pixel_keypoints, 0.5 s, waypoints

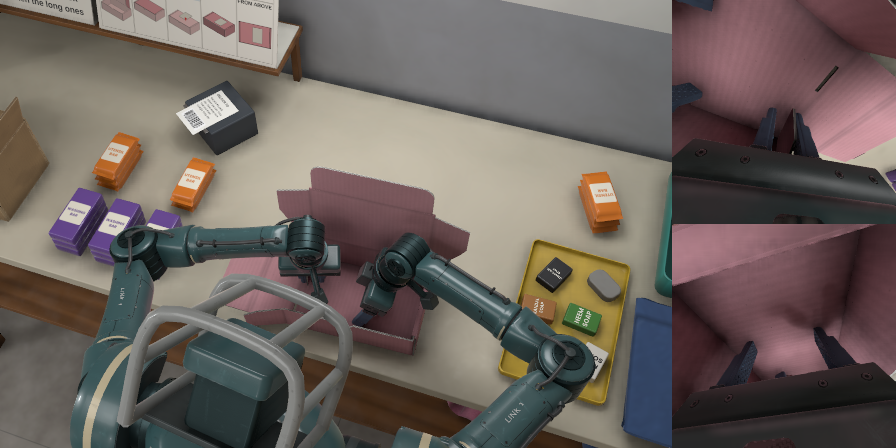R 56 145 1454, -30 44 84, -29 80 -53, 80. L -45 101 1484, 2 36 93, -100 1 2, 22. Base. Camera 1305, -3 -56 -83

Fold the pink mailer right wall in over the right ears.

R551580507535583508521652506 L447550476451579478465582476 B500500500
